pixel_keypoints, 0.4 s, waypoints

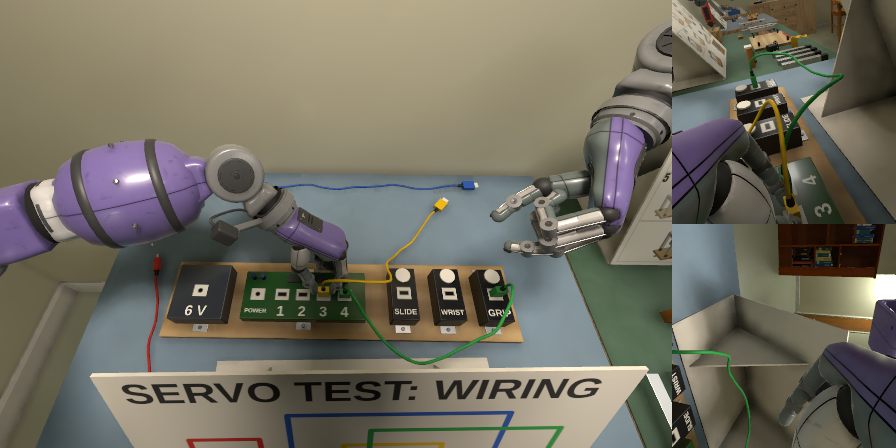R 201 6 352, -82 36 46, 9 85 -51, 13, tips 15 27 124, 15 67 125, 6 44 74, -10 40 66. L -21 100 485, 2 82 58, -100 2 0, 3, tips 16 -35 123, 16 -61 125, 7 -45 63, -10 -44 56. Base. Head 0 59. Camera 1339, 0 -52 -86

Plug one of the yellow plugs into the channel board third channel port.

R803442501667491498676522504t500500500i500500500m500500500r500500500 L481508515480597511491598511t504465481i507535481m500500500r500500500 B500500500
